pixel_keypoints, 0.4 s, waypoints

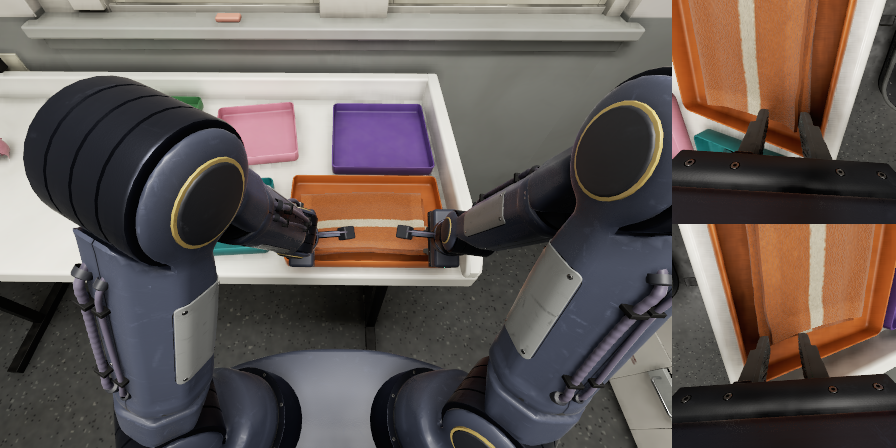R 211 40 720, 0 11 99, 1 -99 11, 32. L -65 40 723, 1 12 99, -2 99 -12, 34. Base. Head 0 56. Camera 680, 0 -56 -83

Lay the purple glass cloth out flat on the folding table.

R611491480594534471592495485 L463491478468532471470493484 B500500500 E500500
